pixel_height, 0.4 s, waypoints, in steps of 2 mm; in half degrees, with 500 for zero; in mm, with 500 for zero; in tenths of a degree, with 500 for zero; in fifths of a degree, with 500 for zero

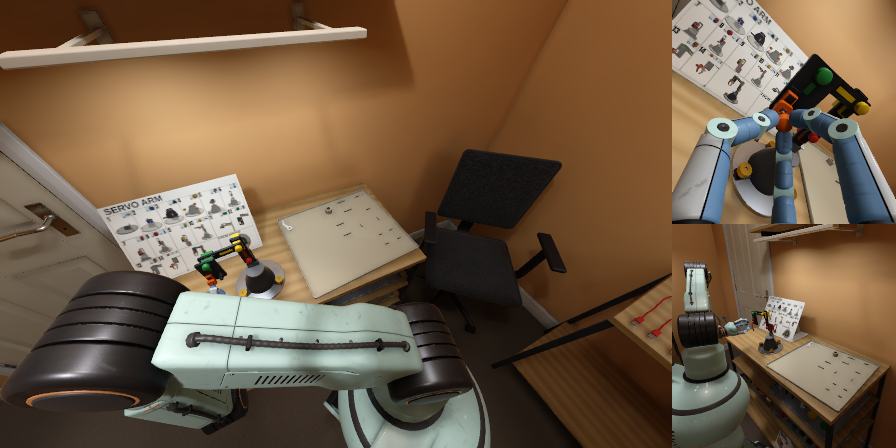R -327 571 261, -41 -3 91, 89 -21 39, 13, tips 0 -14 146, 13 7 147, -13 7 146. Base. Head -48 48. Camera 1553, 0 74 67, 100 0 0

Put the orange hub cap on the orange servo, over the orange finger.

R212292491500500500487t500505498i492496496m509496495 B500500500
